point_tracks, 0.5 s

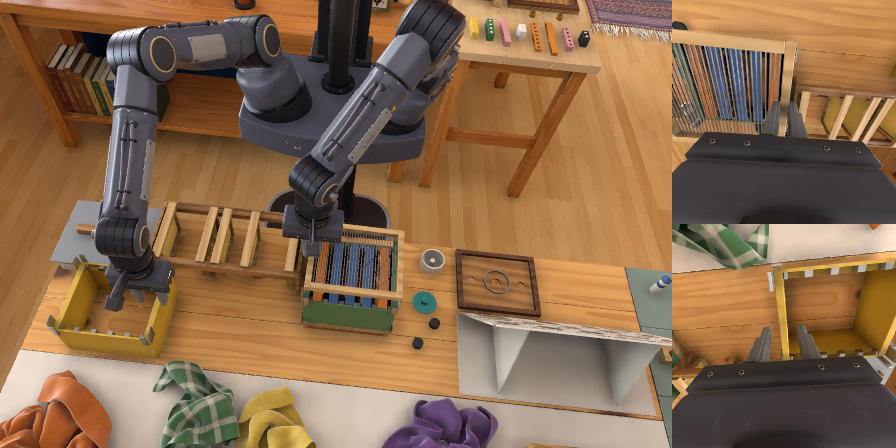R -372 149 1075, -6 57 82, -99 -11 0, 36. L -48 54 1079, -6 57 82, -99 -11 1, 11. Camera 1122, 6 -57 -82
0: (136.5, 266.5, 0.977)
1: (165.0, 297.9, 1.075)
2: (137.4, 294.9, 1.075)
10: (312.5, 215.5, 0.981)
11: (303.6, 248.8, 1.080)
12: (318.9, 250.5, 1.079)

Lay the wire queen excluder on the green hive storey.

0: (137.2, 266.4, 0.977)
1: (165.6, 297.8, 1.075)
2: (137.9, 294.8, 1.075)
10: (311.9, 219.6, 0.993)
11: (305.8, 252.6, 1.092)
12: (315.4, 253.7, 1.092)
